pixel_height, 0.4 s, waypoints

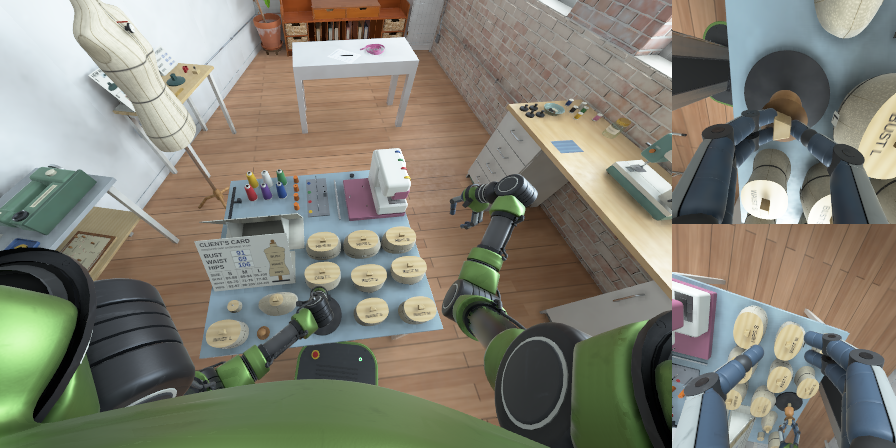R 459 714 471, 0 100 0, 50 0 -87, 44, tips 0 -31 146, 12 30 147, -12 30 147. L -60 970 201, 1 100 -6, -12 6 99, 11, tips 0 13 145, 12 -16 147, -12 -16 146. Base. Camera 1094, 0 85 53, 100 0 0

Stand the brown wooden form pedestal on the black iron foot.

R458217380500500500501t500499500i500500500m500500500 L320308116500500500489t500476488i500525488m500525488 B500500500
